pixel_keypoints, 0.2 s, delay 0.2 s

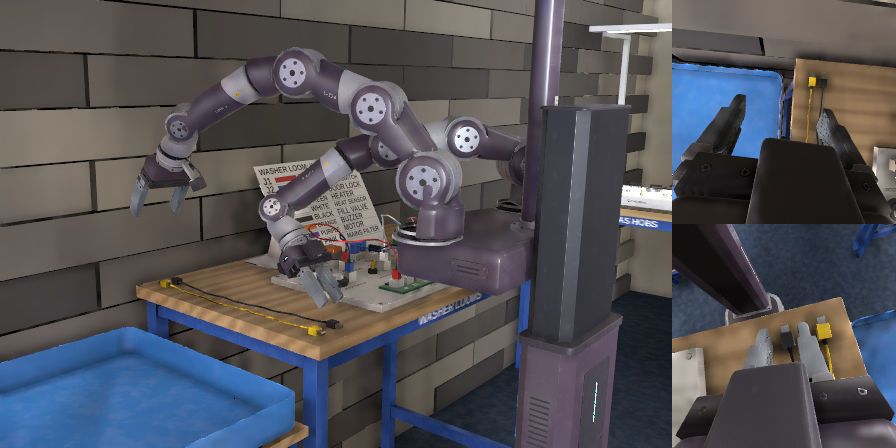R -14 149 1441, 50 79 -35, -70 14 -70, 32. L -393 -38 1551, -40 75 53, 72 -11 69, 85. Base. Camera 479, 1 -98 -20

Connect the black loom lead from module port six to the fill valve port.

R461566508502627503484636503 L335408500341469500298476500 B500500500
